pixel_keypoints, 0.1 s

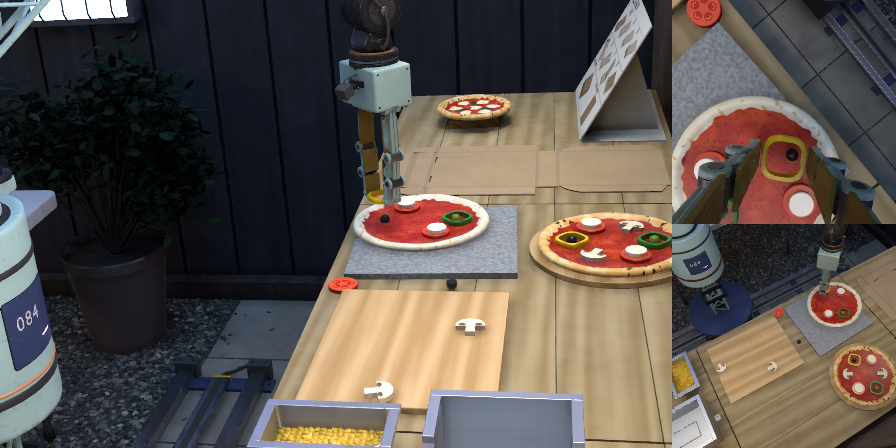R 86 -70 1922, 7 93 37, -52 -28 81, 56. Camera 780, -8 -92 -39

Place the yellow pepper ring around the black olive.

R541366509556462512535448508
